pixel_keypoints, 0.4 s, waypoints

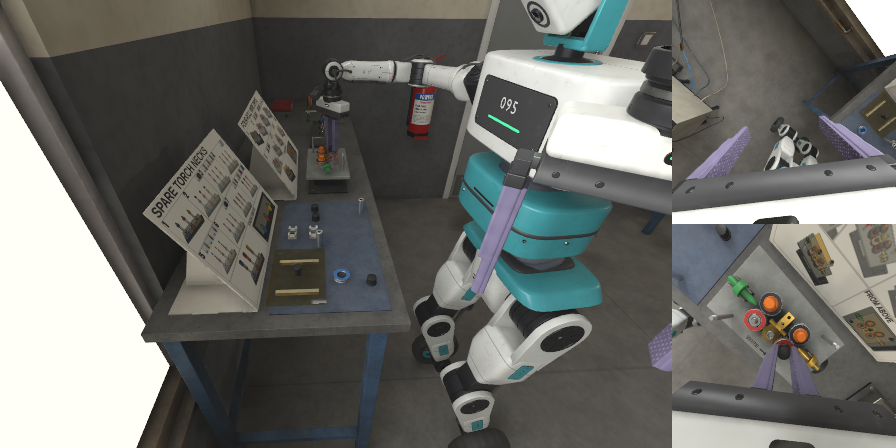R -13 -290 1128, -1 81 59, -66 -45 61, 22. L 204 77 270, -1 81 59, -84 -33 44, 128. Base. Camera 542, 1 -81 -59

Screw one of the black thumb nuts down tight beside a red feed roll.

R495333501495384501496381500 L807452500640576500835690500 B500500500
